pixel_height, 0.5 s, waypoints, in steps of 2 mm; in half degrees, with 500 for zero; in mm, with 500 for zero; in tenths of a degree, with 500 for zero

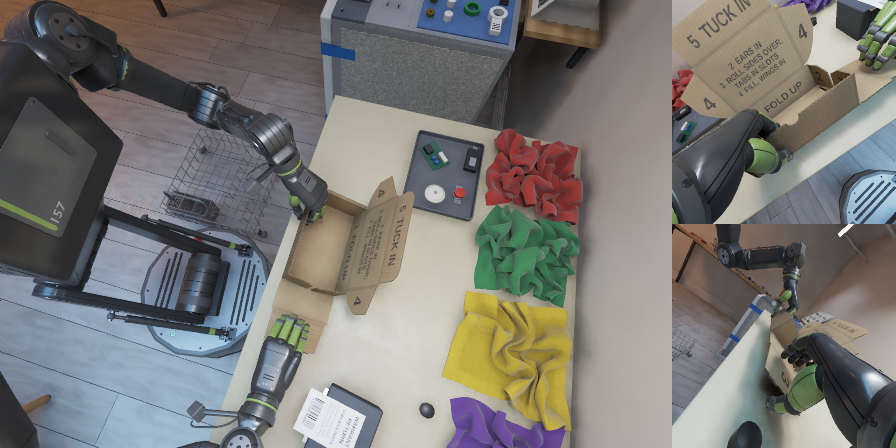R -121 772 51, 15 85 51, 26 -53 81, 64, tips 15 7 125, 21 87 126, 4 86 125, -12 87 122, -27 89 109. L -88 743 313, -24 96 -12, -90 -17 40, 0, tips 15 -42 124, 23 -56 125, 4 -54 126, -12 -51 122, -28 -52 109. Base. Camera 1615, -1 93 37, 100 1 0

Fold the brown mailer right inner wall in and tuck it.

R283335420501500500499t500500500i500500500m500500500r500500500l500500500 L302216436500500500500t504473487i496519491m500501499r501505498l499500500 B500500500
